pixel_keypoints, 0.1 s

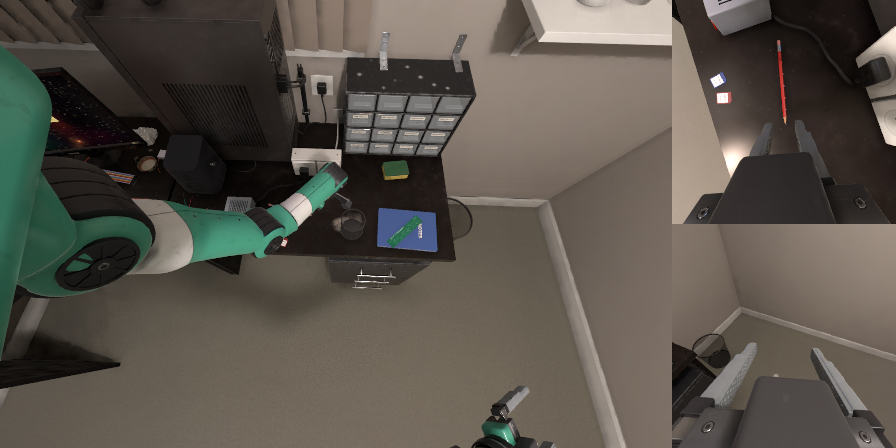R 375 368 472, 81 0 58, 26 90 -36, 80. L -88 -56 864, -33 26 91, 28 -89 36, 32. Base. Head 75 68. Camera 857, 0 -38 -93

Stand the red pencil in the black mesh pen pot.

R670838500 L476458534470465531465488528 B500500500
